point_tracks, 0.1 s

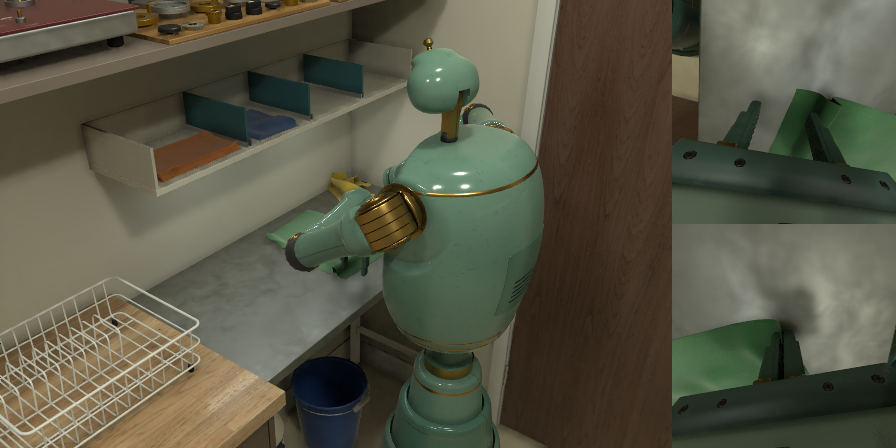R 179 44 2104, -3 87 50, 81 32 -50, 3. L 53 126 1926, -1 87 49, -84 -28 47, 56. Base. Camera 1919, -1 -88 -48
0: (394.9, 203.5, 2.044)
1: (389.0, 235.9, 2.110)
2: (395.2, 238.3, 2.098)
10: (354.7, 230.6, 1.867)
11: (342.3, 262.8, 1.943)
12: (364.8, 270.9, 1.908)
base: (0.000, 0.000, 0.000)

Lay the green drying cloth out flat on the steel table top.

0: (394.9, 203.9, 2.045)
1: (388.7, 236.2, 2.111)
2: (395.5, 238.8, 2.099)
10: (355.8, 229.8, 1.865)
11: (342.8, 262.2, 1.941)
12: (366.9, 270.5, 1.903)
